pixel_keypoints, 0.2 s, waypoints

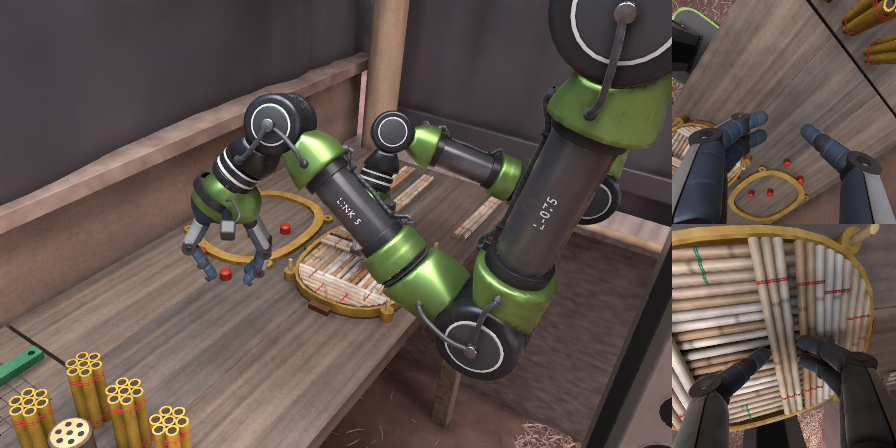R 68 48 1145, 4 74 67, 53 -58 61, 31, tips 0 -24 145, 12 23 146, -12 24 146. L -149 66 842, -5 85 53, -100 0 -10, 36, tips 0 27 145, 12 -26 147, -12 -26 146. Base. Camera 675, 5 -85 -53

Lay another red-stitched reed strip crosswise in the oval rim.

R534464502527549500542522503t500498500i500502500m500502500 L390457500372568500416568500t500499500i500500500m500499500 B500500500
